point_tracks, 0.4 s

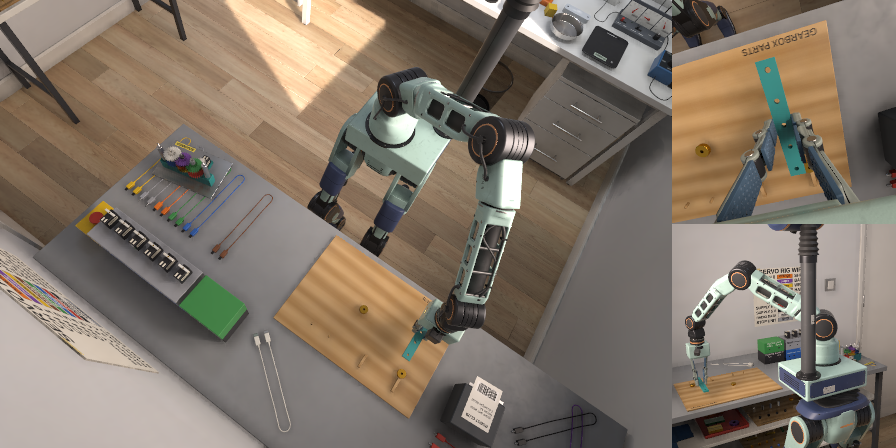R 239 295 1099, -12 40 91, 82 56 -14, 24. Base. Camera 1173, 11 -40 -91
0: (437.3, 323.1, 0.990)
1: (415.4, 325.7, 1.102)
2: (428.8, 335.2, 1.096)
base: (0.000, 0.000, 0.000)

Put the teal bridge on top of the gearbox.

0: (431.7, 316.5, 0.979)
1: (411.6, 320.5, 1.091)
2: (422.1, 328.5, 1.085)
